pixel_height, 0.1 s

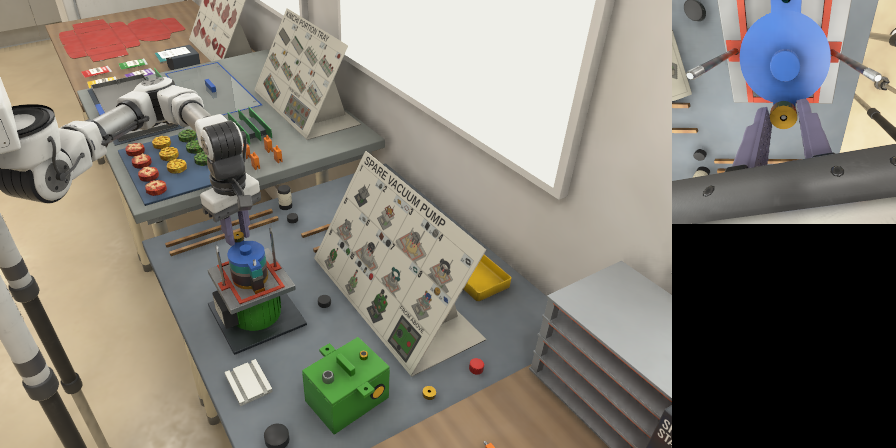R -231 753 974, -1 100 0, -74 0 -67, 27. Base. Camera 953, -2 60 80, 100 3 0

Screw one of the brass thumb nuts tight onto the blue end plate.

R236234200500500500508 B500500500
